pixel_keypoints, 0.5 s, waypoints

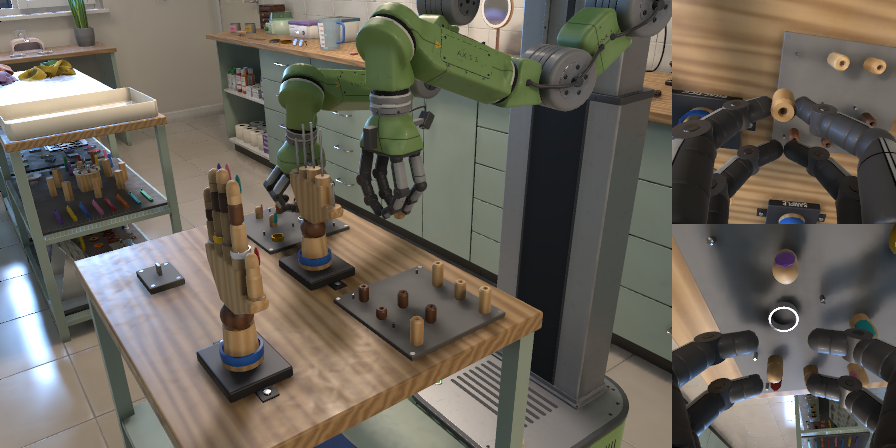R -75 -39 1214, -6 80 59, -90 22 -38, 32, tips 18 -24 131, 18 24 131, -18 24 131, -18 -24 131. L 86 -27 921, 4 91 41, 64 29 -71, 13, tips 19 14 147, 18 -15 147, -18 -8 144, -18 8 144. Base. Camera 1269, -5 -91 -40

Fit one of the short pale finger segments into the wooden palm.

R464394500473466499452473501i500500500m500500500r500500500 L528281448536403462523402439t500495498i500508498m500500500r500500500 B500500500
